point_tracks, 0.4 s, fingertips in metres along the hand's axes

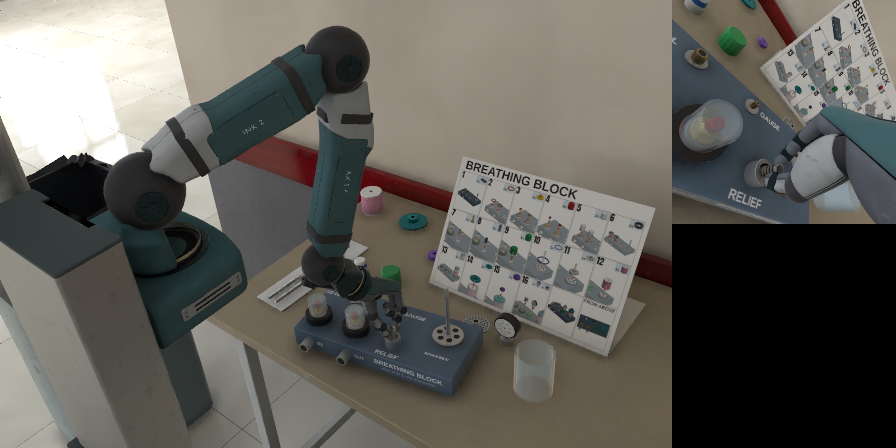R 108 201 1327, 27 89 36, 74 -43 51, 4, tips 16 33 124, 16 59 126, 7 45 65. Base. Camera 996, -12 -83 -54
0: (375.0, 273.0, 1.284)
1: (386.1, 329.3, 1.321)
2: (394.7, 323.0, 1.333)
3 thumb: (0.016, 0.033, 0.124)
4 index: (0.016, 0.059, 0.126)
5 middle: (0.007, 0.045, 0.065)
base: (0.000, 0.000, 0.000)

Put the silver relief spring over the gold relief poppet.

0: (375.3, 274.5, 1.286)
1: (387.1, 330.1, 1.324)
2: (394.2, 324.8, 1.334)
3 thumb: (0.016, 0.038, 0.123)
4 index: (0.017, 0.053, 0.124)
